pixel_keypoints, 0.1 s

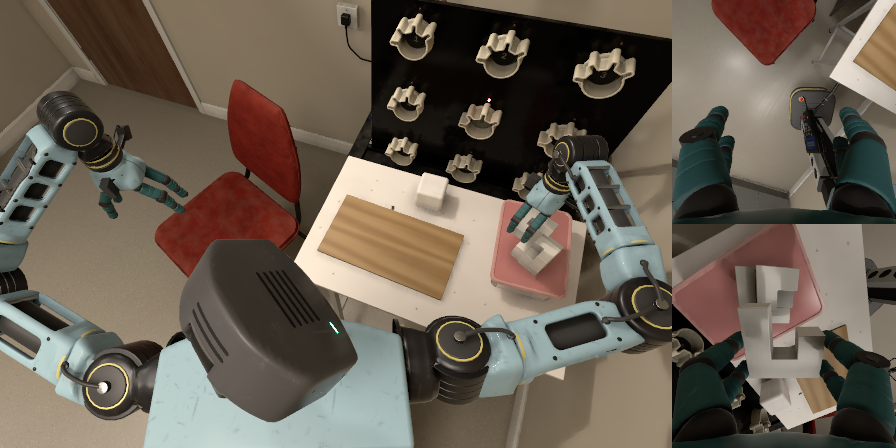R 446 -5 899, -1 56 83, -73 56 -39, 73, tips 19 -44 131, 19 45 131, -19 45 131, -19 -44 131. L -368 -41 759, 8 49 87, 100 -7 -5, 112, tips 19 66 131, 19 -66 131, -19 -66 131, -19 66 131. Base. Camera 1020, -8 -49 -87

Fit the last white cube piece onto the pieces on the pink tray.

R733455500717491496698517505t500517499i500473497m500473497r500526497 L276410500344463500279471500 B500500500
